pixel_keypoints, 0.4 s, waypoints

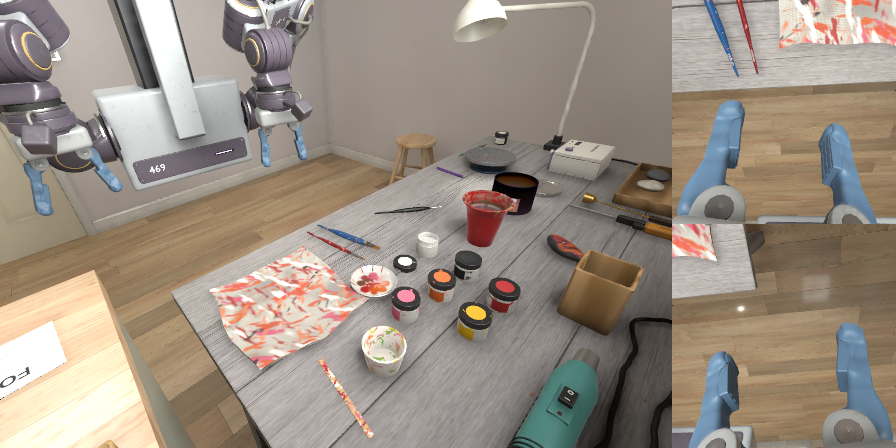R -364 -42 454, 5 85 52, -63 43 -64, 72. L -100 -131 613, 6 85 53, -92 25 -31, 56. Base. Camera 419, -6 -85 -52

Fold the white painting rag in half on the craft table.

R276383611320479587295511607 L443357543436447566467449509 B499501500
